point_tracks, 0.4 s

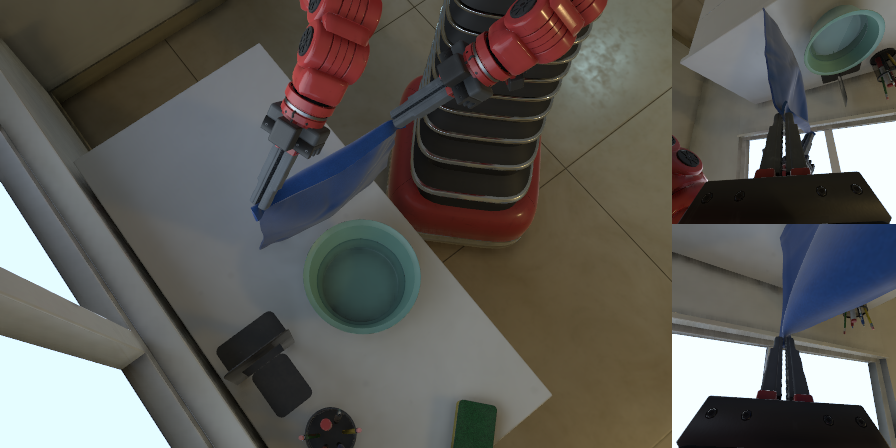R -106 -37 926, -44 78 45, 81 56 -18, 4. L 97 -160 962, -71 40 58, 27 92 -29, 3. Camera 1169, 0 -31 -95
0: (295.6, 126.5, 0.872)
1: (254.6, 192.5, 0.928)
2: (267.8, 201.8, 0.924)
10: (466.5, 72.9, 0.892)
11: (402.3, 122.4, 0.959)
12: (397.6, 109.0, 0.965)

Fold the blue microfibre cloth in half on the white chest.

0: (287.9, 125.2, 0.887)
1: (249.3, 188.8, 0.948)
2: (263.4, 198.8, 0.943)
10: (455.3, 71.4, 0.909)
11: (394.3, 119.4, 0.980)
12: (390.5, 108.0, 0.986)
